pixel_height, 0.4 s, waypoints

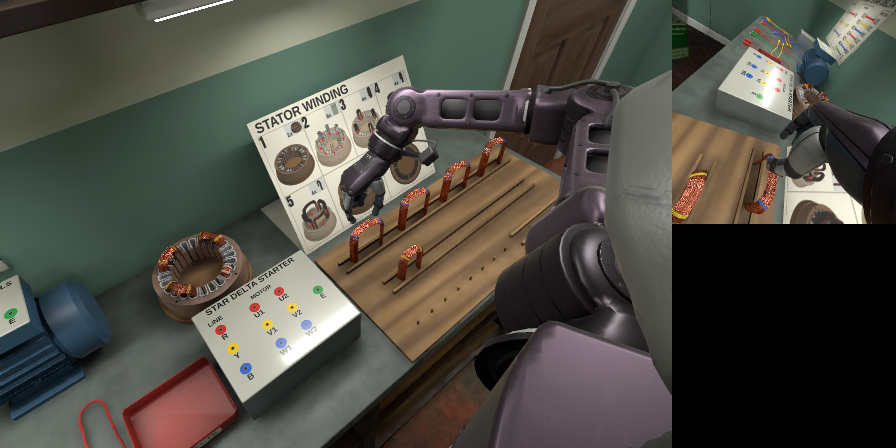R 30 517 490, 6 99 -12, -93 2 -36, 19, tips 12 17 104, 13 62 106, 5 37 62, -8 34 55, -18 33 50. Base. Camera 674, -3 74 67, 100 4 0

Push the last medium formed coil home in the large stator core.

R376216157501444498499t500500500i500500500m500500499r499500500l500500500 B500500500
